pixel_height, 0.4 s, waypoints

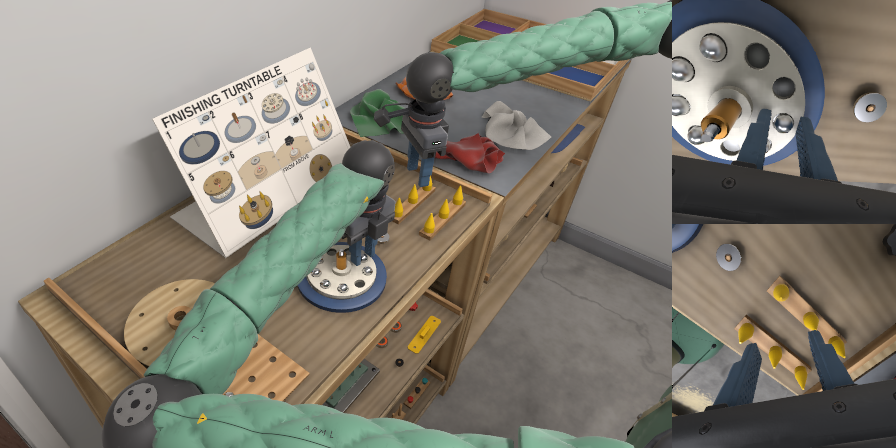R 170 628 856, 0 100 0, -28 0 96, 48. L 52 713 705, -1 100 0, 76 1 65, 26. Camera 761, 0 67 74, 100 0 0

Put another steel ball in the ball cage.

R417171134 L362249060500500500505
